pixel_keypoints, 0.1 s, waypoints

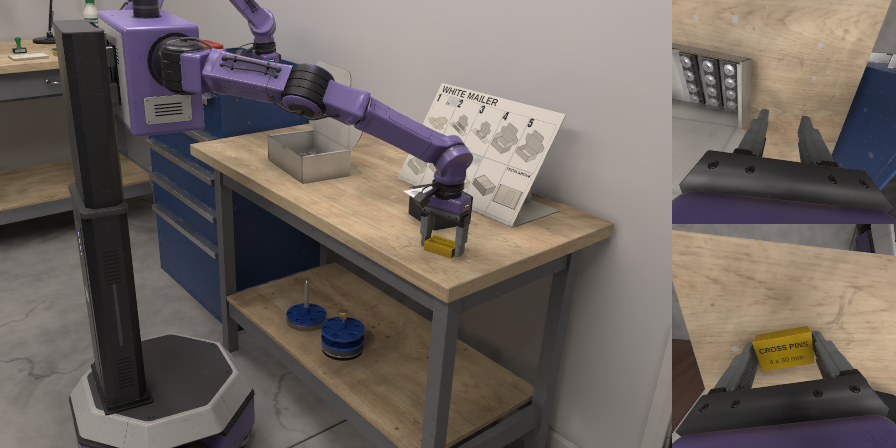R 241 47 1534, -2 92 40, -80 -26 55, 75. L -210 -414 2126, 5 90 44, -48 -36 80, 43. Base. Camera 670, 2 -92 -40

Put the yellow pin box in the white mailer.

R609456500621536503590522497 L429245500 B500500500
